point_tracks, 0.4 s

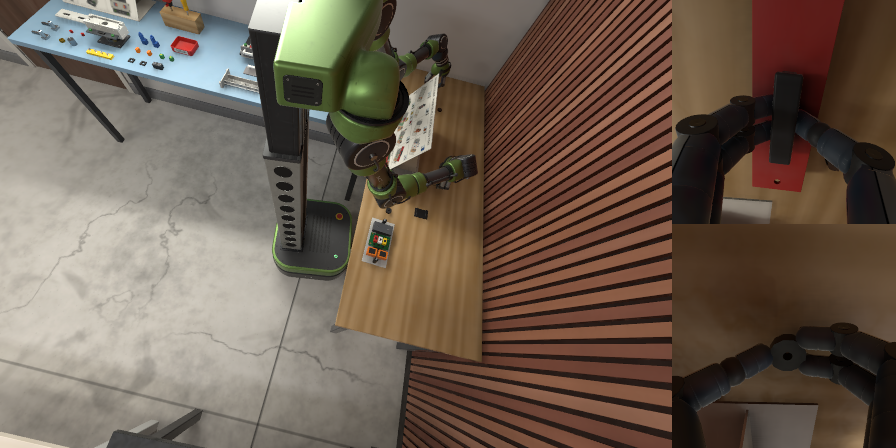R 470 -192 1279, -11 39 91, -10 91 -40, 16, tips 0 -16 129, 12 17 130, -12 17 130. L 503 -718 1481, -11 39 91, 97 23 2, 6, tips 0 12 144, 12 -11 145, -12 -11 145. Base. Camera 1069, 11 -39 -91
0: (450.6, 165.8, 1.170)
1: (437.7, 177.7, 1.287)
2: (438.1, 184.4, 1.272)
3: (0.000, -0.016, 0.129)
4: (0.012, 0.017, 0.130)
5: (-0.012, 0.017, 0.130)
10: (440.3, 66.8, 1.371)
11: (432.4, 87.8, 1.481)
12: (427.6, 86.6, 1.481)
13: (0.000, 0.012, 0.144)
14: (0.012, -0.011, 0.145)
15: (-0.012, -0.011, 0.145)
base: (0.000, 0.000, 0.000)

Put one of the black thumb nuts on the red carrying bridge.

0: (455.6, 159.5, 1.130)
1: (442.0, 173.8, 1.244)
2: (442.2, 177.8, 1.236)
3: (0.000, -0.013, 0.127)
4: (0.012, 0.014, 0.129)
5: (-0.012, 0.013, 0.129)
10: (444.2, 58.5, 1.332)
11: (435.3, 80.6, 1.442)
12: (431.5, 79.6, 1.441)
13: (0.000, -0.003, 0.137)
14: (0.012, 0.006, 0.137)
15: (-0.012, 0.006, 0.136)
